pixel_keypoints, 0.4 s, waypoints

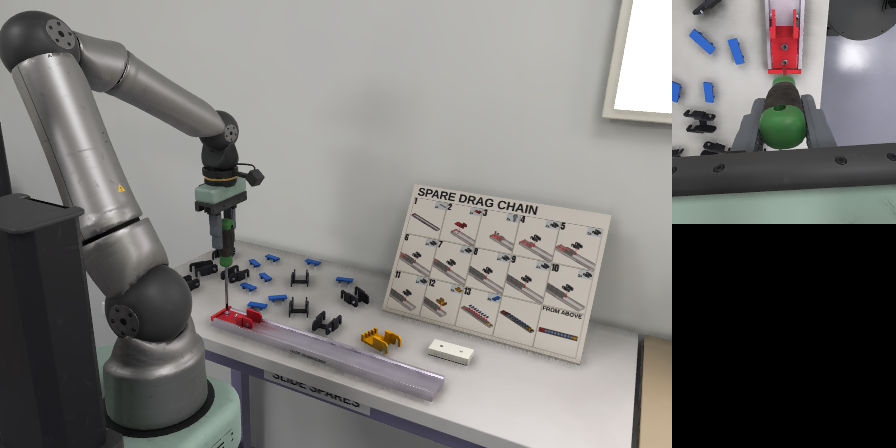R -230 32 1160, -2 94 33, -42 29 -86, 32. Base. Camera 603, 2 -95 -32

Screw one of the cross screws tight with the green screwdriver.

R385440500393519497381529504 B500500500
